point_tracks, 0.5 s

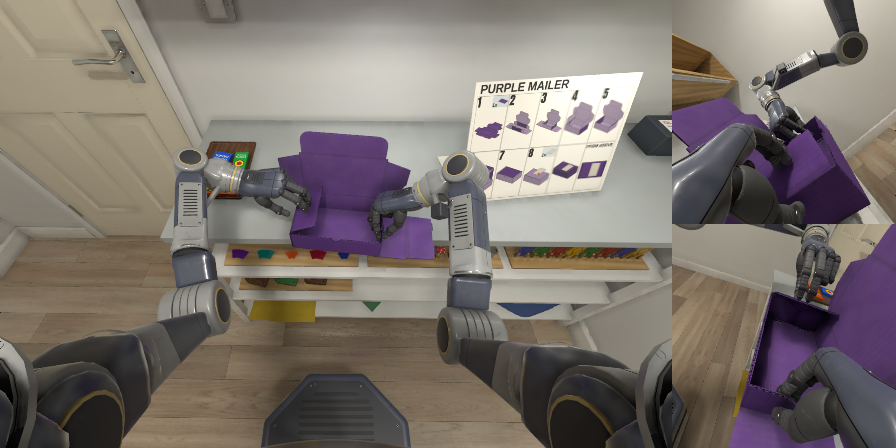R 110 23 692, -14 74 66, -93 -33 16, 0, tips 14 38 124, 21 49 125, 5 52 125, -10 43 56, -22 41 50. L -97 -35 673, 56 46 69, -82 23 52, 45, tips 15 -16 124, 24 -74 125, 6 -78 125, -10 -41 66, -21 -39 60. Base. Head 0 55. Camera 1415, 0 -57 -82
0: (393.7, 193.0, 0.612)
1: (384.0, 233.8, 0.690)
2: (376.1, 231.1, 0.693)
3: (0.014, 0.038, 0.124)
4: (0.021, 0.049, 0.125)
5: (0.005, 0.052, 0.125)
6: (-0.010, 0.043, 0.056)
7: (-0.022, 0.041, 0.050)
10: (256.5, 179.6, 0.591)
11: (284.3, 211.6, 0.690)
12: (304.8, 204.6, 0.657)
13: (0.015, -0.016, 0.124)
14: (0.024, -0.074, 0.125)
15: (0.006, -0.078, 0.125)
16: (-0.010, -0.041, 0.066)
17: (-0.021, -0.039, 0.060)
base: (0.000, 0.000, 0.000)
head: (0.001, 0.962)

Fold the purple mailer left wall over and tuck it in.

0: (392.8, 194.2, 0.618)
1: (383.5, 235.3, 0.694)
2: (375.7, 232.7, 0.698)
3: (0.019, 0.066, 0.110)
4: (0.019, 0.035, 0.118)
5: (0.005, 0.037, 0.117)
7: (-0.021, 0.042, 0.051)
10: (263.4, 187.7, 0.616)
11: (290.6, 217.9, 0.713)
12: (310.6, 211.3, 0.676)
13: (0.015, -0.016, 0.125)
14: (0.024, -0.078, 0.125)
15: (0.007, -0.077, 0.125)
